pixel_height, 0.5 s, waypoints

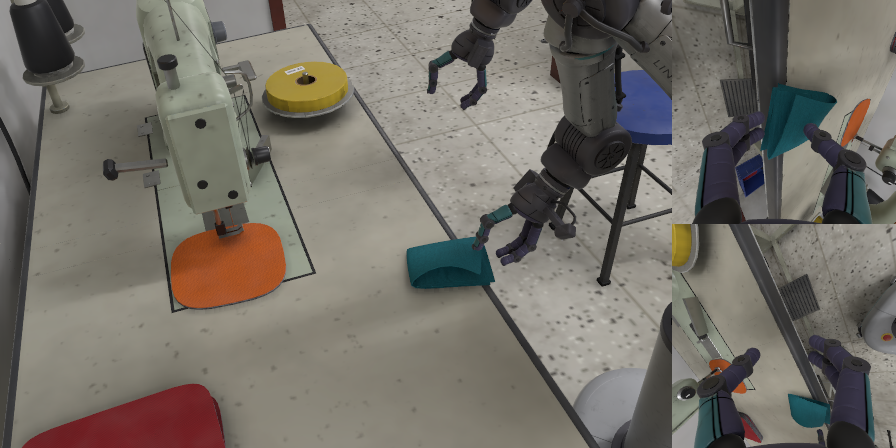R 113 482 849, -42 91 4, 90 42 -9, 39, tips 0 -25 96, 8 25 97, -8 25 97. L 137 564 610, -62 77 -14, -75 -64 -16, 32, tips 0 22 96, 8 -21 97, -8 -21 97. Camera 594, -6 64 77, 100 10 0

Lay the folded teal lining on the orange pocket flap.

R448093112500500500501t500500500i500500500m500500500 L494242036499493505510t500504500i500495500m500495500
